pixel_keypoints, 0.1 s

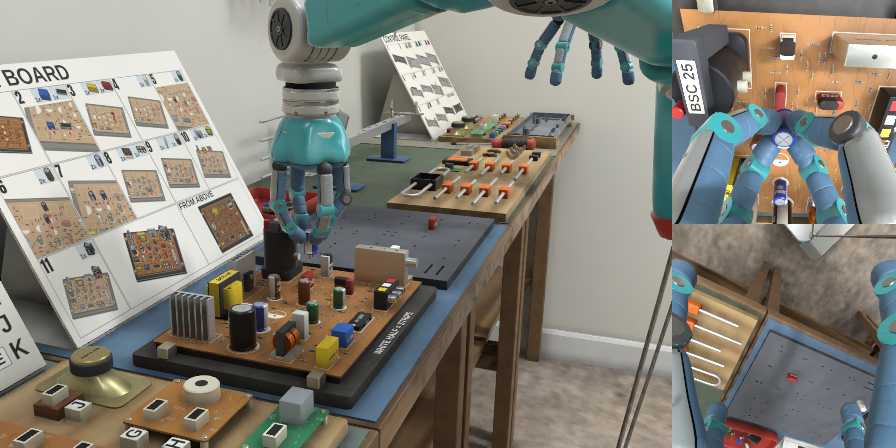R 347 -215 1080, 0 96 27, -64 21 -74, 126, tips 0 -73 123, 72 0 123, 0 72 123, -72 0 123. L -28 7 821, -1 96 27, 90 -11 41, 10, tips 0 12 123, 12 0 123, 0 -12 124, -12 0 123. Base. Camera 296, 0 -96 -27

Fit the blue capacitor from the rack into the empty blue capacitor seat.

R746148500758271500717281500 L452358440460529440443533445t500490495i484500491m500515492r513500493 B500500500
